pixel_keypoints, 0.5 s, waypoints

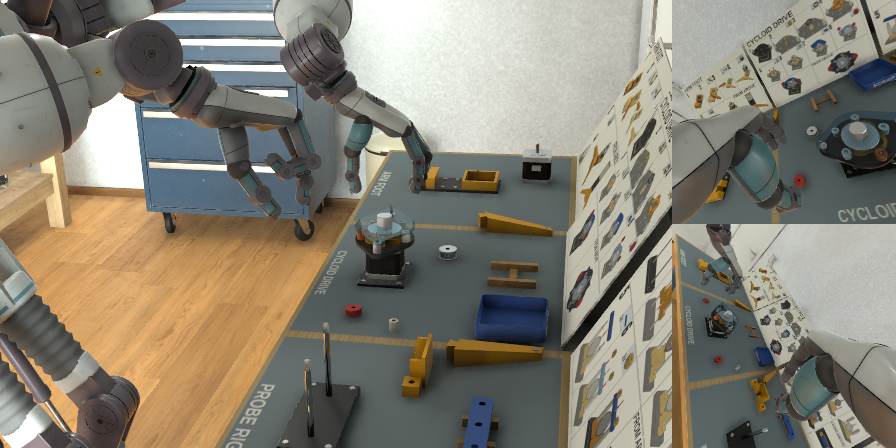R -62 -34 1257, 33 92 22, 85 -39 36, 10, tips 21 36 153, 24 79 155, 9 55 93. L 85 -73 1719, 4 93 37, -100 4 1, 81, tips 21 -8 153, 34 -109 155, 9 -109 154. Base. Camera 691, -4 -93 -37

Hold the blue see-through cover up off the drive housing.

R417327500440468501461454501t500500500i500500500m500500500 L545324438508429447586431434t500514500i500487500m500487500 B500500500
